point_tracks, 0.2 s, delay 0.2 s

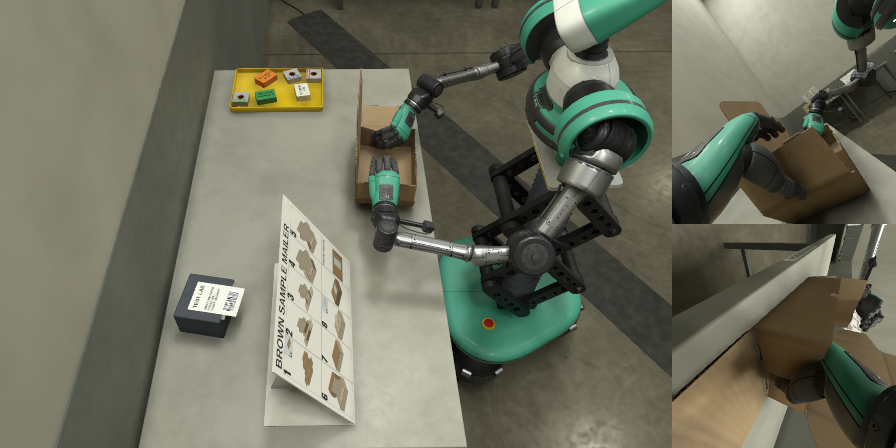R 129 -246 1728, -80 33 50, 0 83 -55, 0, tips 17 42 123, 22 55 126, 5 51 125, -12 47 121, -27 49 109. L 139 -112 1493, 4 -19 98, -3 98 19, 89, tips 15 6 125, 21 -98 126, 4 -97 125, -13 -98 121, -28 -102 104. Base. Camera 1208, 0 -63 -77
0: (412.2, 124.7, 1.667)
1: (377.6, 138.9, 1.733)
2: (377.9, 143.9, 1.722)
3: (0.017, 0.042, 0.123)
4: (0.022, 0.055, 0.126)
5: (0.005, 0.051, 0.125)
6: (-0.012, 0.047, 0.121)
7: (-0.027, 0.049, 0.109)
10: (391.0, 185.8, 1.376)
11: (387.5, 200.6, 1.504)
12: (389.4, 158.9, 1.483)
13: (0.015, 0.006, 0.125)
14: (0.021, -0.098, 0.126)
15: (0.004, -0.097, 0.125)
16: (-0.013, -0.098, 0.121)
17: (-0.028, -0.102, 0.104)
base: (0.000, 0.000, 0.000)

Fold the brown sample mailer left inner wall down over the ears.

0: (412.1, 126.8, 1.675)
1: (377.5, 140.8, 1.740)
2: (377.8, 145.8, 1.729)
3: (0.020, 0.079, 0.100)
4: (0.019, 0.031, 0.114)
5: (0.005, 0.038, 0.118)
6: (-0.011, 0.042, 0.119)
10: (405.6, 211.7, 1.309)
11: (395.7, 231.6, 1.430)
12: (388.7, 190.8, 1.425)
13: (0.015, 0.004, 0.125)
14: (0.021, -0.097, 0.126)
15: (0.004, -0.098, 0.125)
17: (-0.028, -0.098, 0.106)
